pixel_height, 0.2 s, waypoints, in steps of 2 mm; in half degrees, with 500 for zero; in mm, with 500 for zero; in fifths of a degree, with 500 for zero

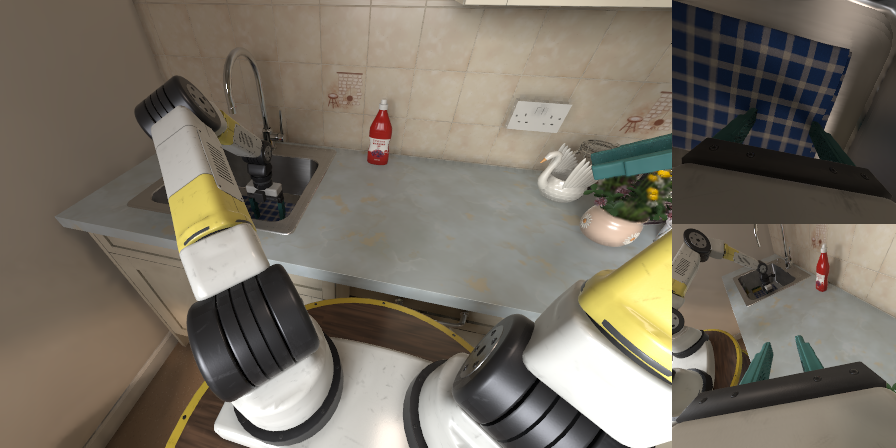R 450 229 410, -68 57 46, 56 1 83, 40. L -244 646 768, 0 100 0, 97 0 -24, 90. Head 14 41. Camera 1409, 0 66 75, 100 0 0

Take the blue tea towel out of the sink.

R601164590500500500500 L269217379500500500500
